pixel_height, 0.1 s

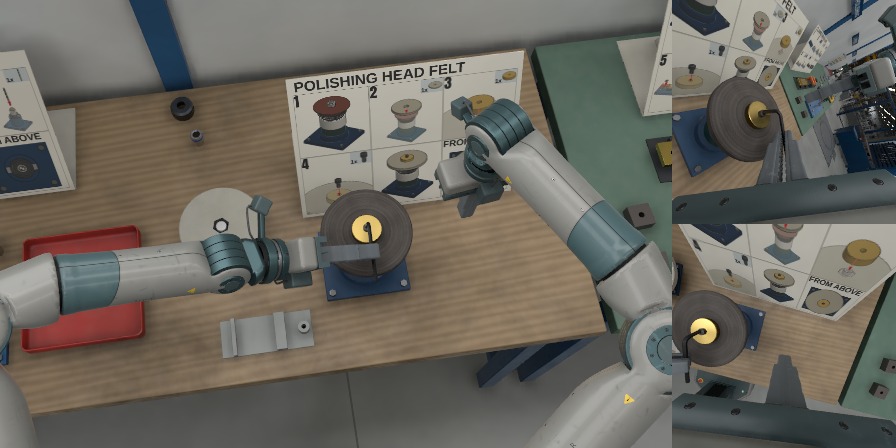R 214 1094 466, 0 100 0, 96 0 27, 0. L 52 1103 392, 84 49 24, 53 -83 -15, 5. Base. Camera 1313, 0 93 37, 100 0 0

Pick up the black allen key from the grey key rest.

R465207219 L369253206500500500495 B500500500
